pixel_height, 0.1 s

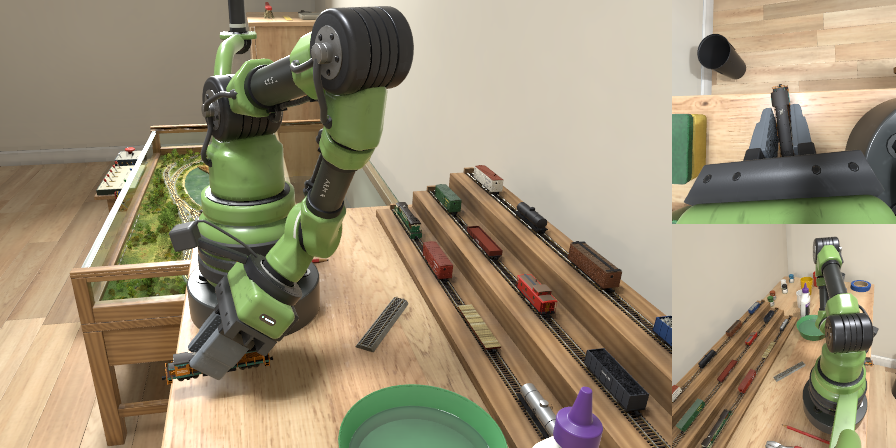R -136 378 501, -64 75 -19, -29 0 96, 19. Camera 416, 0 41 91, 100 0 0

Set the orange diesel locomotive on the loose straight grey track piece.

R209350044500500500492
